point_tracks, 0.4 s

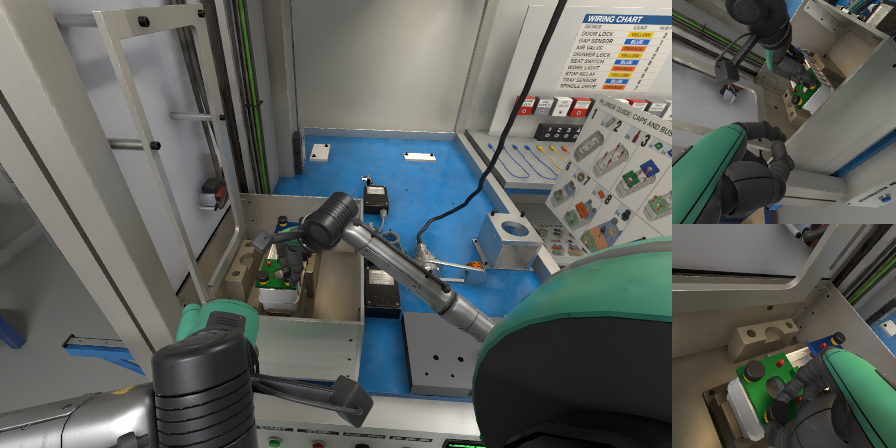R -93 102 625, -11 83 55, -53 -51 68, 8, tips 16 30 124, 15 62 125, 6 43 71, -10 41 63, -21 39 57. L -134 171 376, -37 70 61, 4 67 -74, 0, tips 33 -78 95, 29 -110 121, 5 -40 64, -10 -37 59, -22 -38 54. Base. Head -36 36. Camera 1436, 2 -80 -60
0: (290.3, 224.5, 0.559)
1: (291.5, 278.5, 0.615)
2: (285.5, 269.8, 0.634)
3: (0.016, 0.030, 0.124)
4: (0.015, 0.062, 0.125)
5: (0.006, 0.043, 0.071)
6: (-0.010, 0.041, 0.063)
7: (-0.021, 0.039, 0.057)
10: (242.6, 312.7, 0.302)
11: (222.1, 373.6, 0.368)
12: (225.9, 356.8, 0.383)
13: (0.033, -0.078, 0.095)
14: (0.029, -0.110, 0.121)
15: (0.005, -0.040, 0.064)
16: (-0.010, -0.037, 0.059)
17: (-0.022, -0.038, 0.054)
base: (0.000, 0.000, 0.000)
head: (-0.621, 0.620)

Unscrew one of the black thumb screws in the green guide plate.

0: (281.4, 228.9, 0.547)
1: (292.4, 275.1, 0.622)
2: (282.9, 273.3, 0.626)
3: (0.016, 0.045, 0.120)
4: (0.017, 0.047, 0.120)
5: (0.006, 0.043, 0.067)
6: (-0.010, 0.041, 0.060)
7: (-0.020, 0.039, 0.054)
10: (242.3, 312.9, 0.302)
11: (221.9, 373.7, 0.368)
12: (225.7, 357.0, 0.383)
14: (0.029, -0.109, 0.121)
16: (-0.009, -0.038, 0.060)
